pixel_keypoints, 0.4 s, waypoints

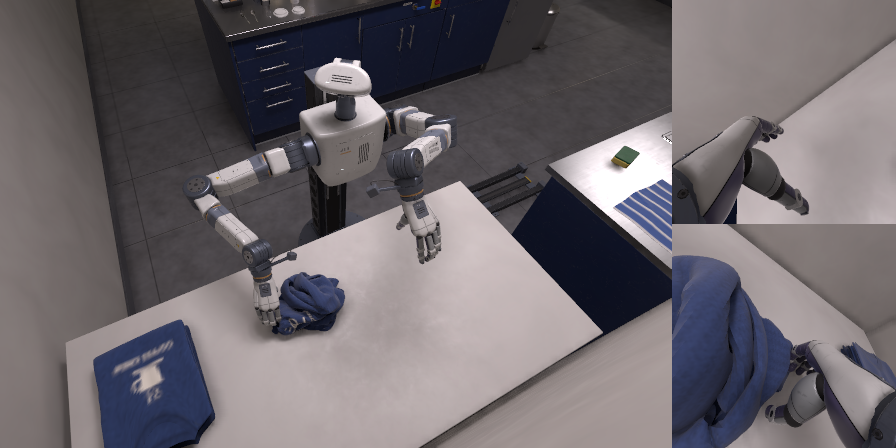R -201 282 1204, 1 59 81, 22 79 -58, 62, tips 15 8 125, 21 85 125, 4 86 125, -12 87 122, -28 88 109. L 203 50 976, 0 59 81, -46 -72 52, 96, tips 15 12 123, 21 -106 124, 4 -106 125, -13 -107 122, -28 -104 102. Base. Camera 1183, 0 -59 -81

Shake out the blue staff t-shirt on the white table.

R435603507439612504441641509t500500500i500499500m500499500r500500500l500501500 L582486500
